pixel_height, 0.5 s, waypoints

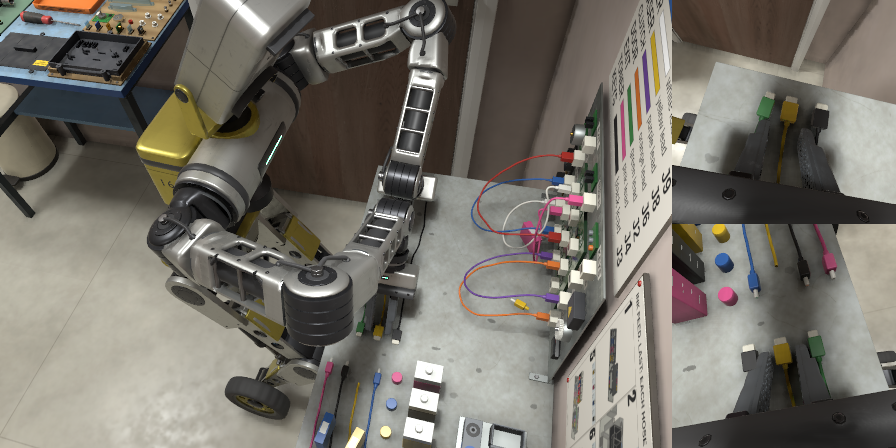R 7 924 440, -15 82 -55, -96 0 26, 25. L 91 923 753, 15 82 56, 97 0 -26, 30. Base. Camera 939, -6 81 59, 100 8 0

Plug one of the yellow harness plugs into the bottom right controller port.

R378323015500500500501 L407188017500500500500 B500500500
